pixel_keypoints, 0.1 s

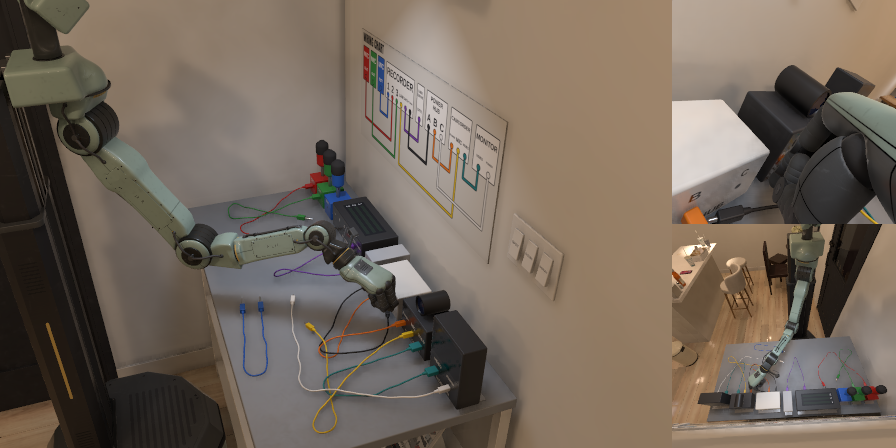R 138 218 1634, 34 83 45, 71 8 -70, 0, tips 27 51 98, 24 56 148, 8 53 90, -13 48 80. Base. Camera 1894, -1 -85 -52

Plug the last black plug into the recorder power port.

R538570502549623501555625501t500502499i500502501m500500500r500500500 B500500500
